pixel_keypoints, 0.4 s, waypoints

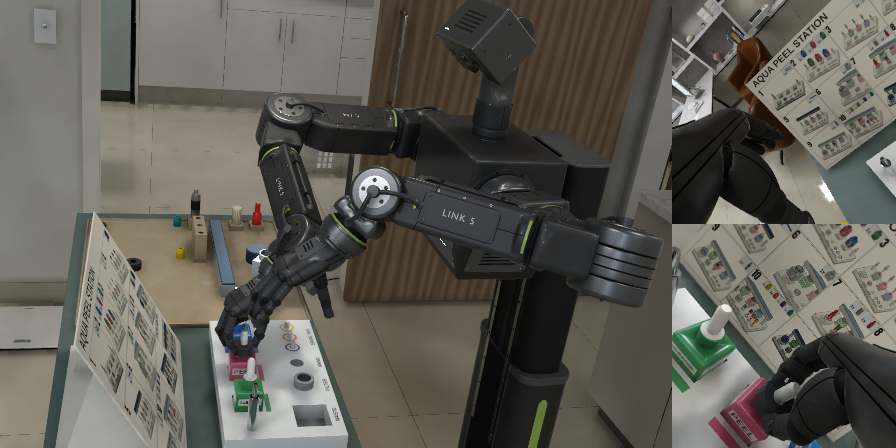R -153 199 1379, -10 92 39, -91 7 -41, 25, tips 11 20 104, 20 59 105, 5 58 105, -9 35 47, -18 35 43. L -58 118 1105, -11 91 39, 97 1 25, 81, tips 13 10 103, 18 -89 104, 3 -90 105, -11 -90 102, -24 -88 86. Base. Camera 836, 11 -91 -39

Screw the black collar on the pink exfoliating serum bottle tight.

R413582499417679493399676506t504518495i499490498m500493498r500500500l501500500 L464508500 B500500500
